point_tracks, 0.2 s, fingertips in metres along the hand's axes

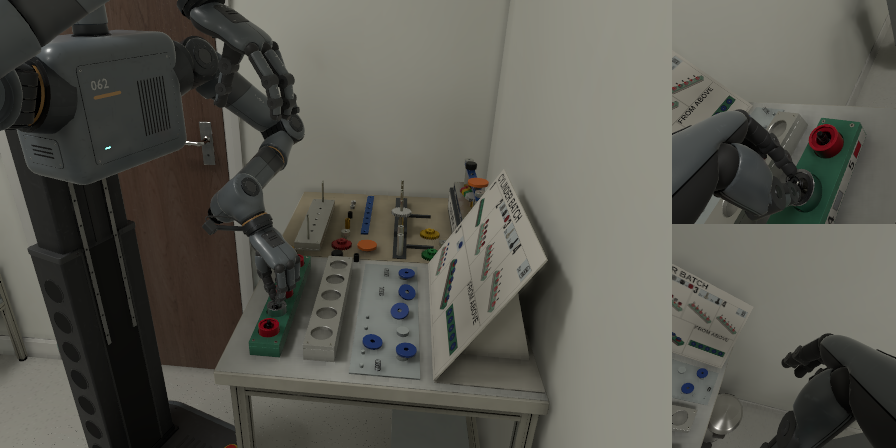R -118 -174 726, 0 90 43, 89 19 -41, 96, tips 17 -13 122, 29 106 123, 6 107 125, -18 107 121. L -120 147 1039, 5 92 38, -75 -22 63, 0, tips 18 -35 124, 24 -58 125, 6 -44 69, -13 -41 61. Base. Camera 645, 0 -90 -43
0: (246.1, 11.3, 0.675)
1: (220.5, 98.0, 0.750)
2: (287.0, 105.7, 0.703)
3 thumb: (0.017, -0.013, 0.122)
4 index: (0.029, 0.106, 0.123)
5 middle: (0.006, 0.107, 0.125)
6 ring: (-0.018, 0.107, 0.121)
10: (271.2, 241.2, 0.993)
11: (273.5, 292.9, 1.045)
12: (280.1, 295.9, 1.033)
13 thumb: (0.018, -0.035, 0.124)
14 index: (0.024, -0.058, 0.125)
15 middle: (0.006, -0.044, 0.069)
16 ring: (-0.013, -0.041, 0.061)
base: (0.000, 0.000, 0.000)

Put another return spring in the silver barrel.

0: (245.8, 11.3, 0.675)
1: (220.3, 98.1, 0.750)
2: (286.9, 105.6, 0.702)
10: (271.4, 242.4, 0.994)
11: (273.7, 293.9, 1.046)
12: (280.3, 296.9, 1.034)
13 thumb: (0.019, -0.040, 0.122)
14 index: (0.024, -0.053, 0.123)
